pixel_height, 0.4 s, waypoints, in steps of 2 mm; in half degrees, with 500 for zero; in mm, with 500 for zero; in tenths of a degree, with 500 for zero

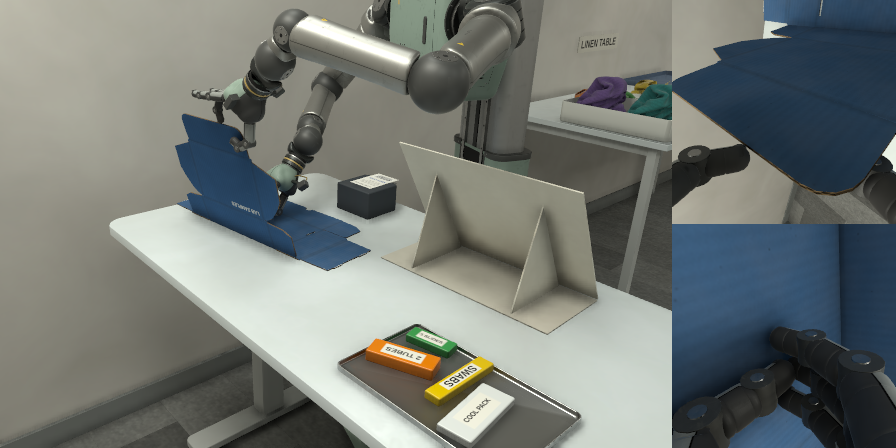R -183 595 1471, -50 74 -45, -55 -67 -49, 0, tips 0 -2 142, 23 1 147, 0 9 149, -23 1 146. L -229 330 1290, -51 72 47, 53 69 -48, 40, tips 0 30 129, 23 -99 132, 0 -28 130, -23 -101 131. Base. Camera 1361, 1 38 92, 100 -2 0

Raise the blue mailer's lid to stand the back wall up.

R260212386501500499501t500500500i500497499m500489495r500497499 L224132515500500500501t500500500i500496496m500500500r500498498 B500500500
